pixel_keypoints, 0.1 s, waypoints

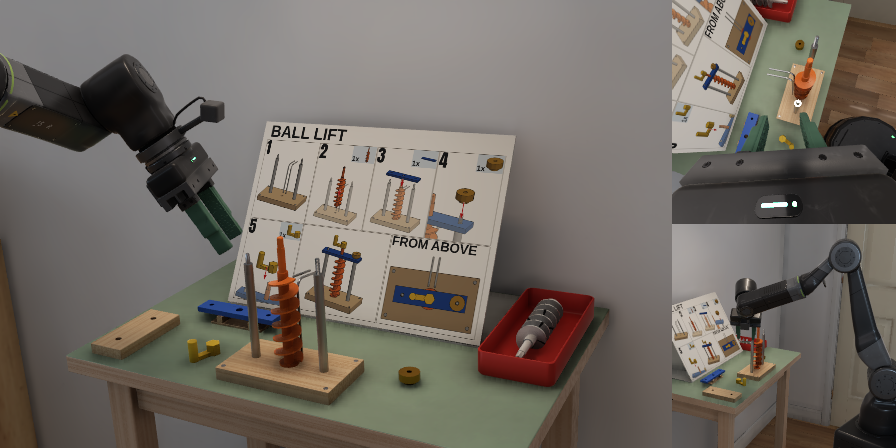R -143 16 1126, 55 81 22, -13 34 -93, 44. Camera 531, -5 -95 -31

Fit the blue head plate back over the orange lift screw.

R353413576405514564384537570
